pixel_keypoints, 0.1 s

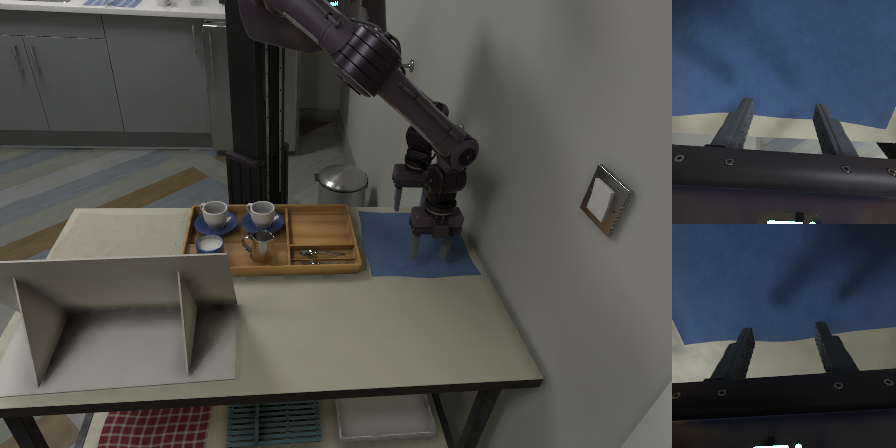R 219 70 1143, -7 81 58, 99 1 11, 60. L 202 -49 1322, -7 81 58, -99 -1 -11, 60. Base. Camera 758, 7 -81 -58

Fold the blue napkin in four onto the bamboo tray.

R599491509573552508606551508 L578421506557478505585478505 B500500500
